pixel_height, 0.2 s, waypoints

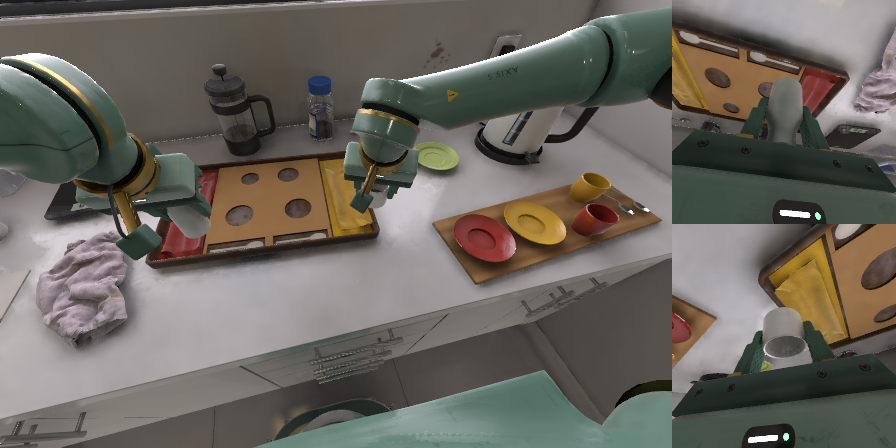R 78 343 354, 7 93 36, -98 0 19, 52. L -234 289 252, -8 92 38, -98 0 -20, 43. Base. Head -12 52. Camera 449, 0 79 62, 100 0 0

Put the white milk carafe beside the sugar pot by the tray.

R363184106500491500490 L186210160499499500490 B500500500 E496500
